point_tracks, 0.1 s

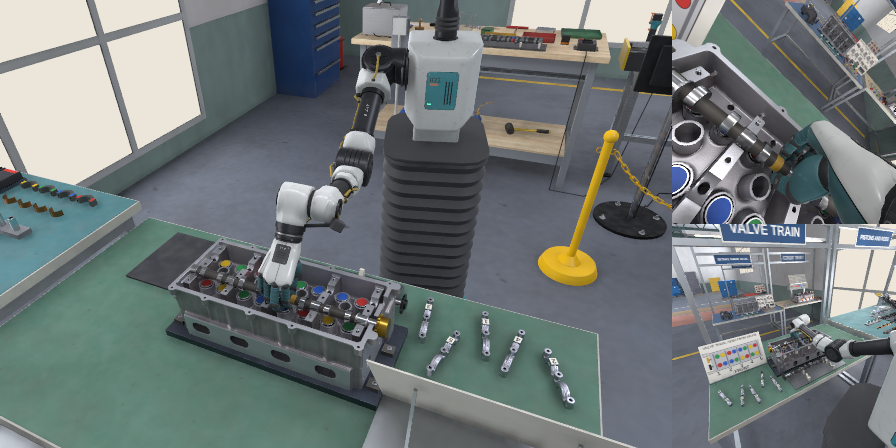R -104 166 1017, 1 77 64, -33 60 -73, 16, tips 17 34 124, 20 61 126, 5 70 126, -12 61 122, -28 61 109. Base. Camera 853, -3 -82 -57
0: (283.6, 258.9, 0.941)
1: (291.3, 292.1, 1.030)
2: (284.7, 303.9, 1.004)
3: (0.017, 0.034, 0.124)
4: (0.020, 0.061, 0.126)
5: (0.005, 0.070, 0.126)
6: (-0.012, 0.061, 0.122)
7: (-0.028, 0.061, 0.109)
base: (0.000, 0.000, 0.000)

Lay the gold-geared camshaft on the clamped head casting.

0: (283.7, 257.8, 0.941)
1: (293.0, 288.1, 1.037)
2: (282.9, 305.8, 0.998)
3: (0.017, 0.021, 0.124)
4: (0.020, 0.073, 0.125)
5: (0.005, 0.080, 0.125)
6: (-0.012, 0.073, 0.122)
7: (-0.028, 0.071, 0.109)
